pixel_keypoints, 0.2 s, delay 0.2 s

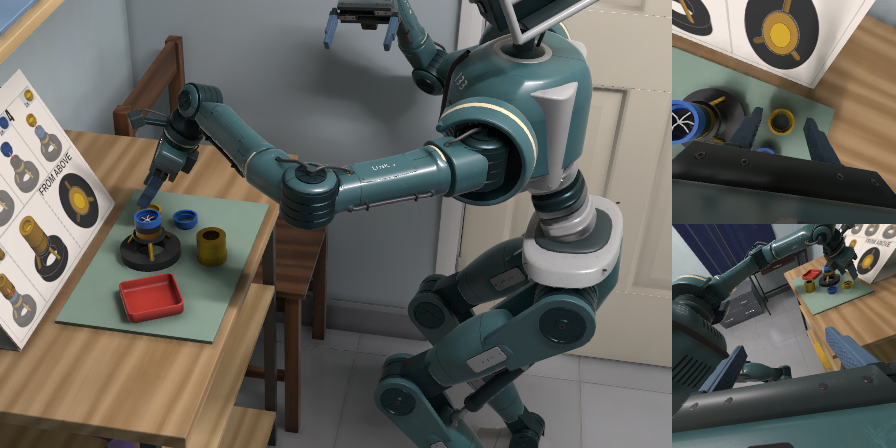R 42 -356 2057, -22 82 -53, -96 -8 28, 110. L -337 -60 1882, -52 70 49, 3 -56 83, 58. Base. Camera 1090, 2 -82 -56

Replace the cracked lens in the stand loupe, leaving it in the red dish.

R533164500 L341352453314412456307450452 B500500500
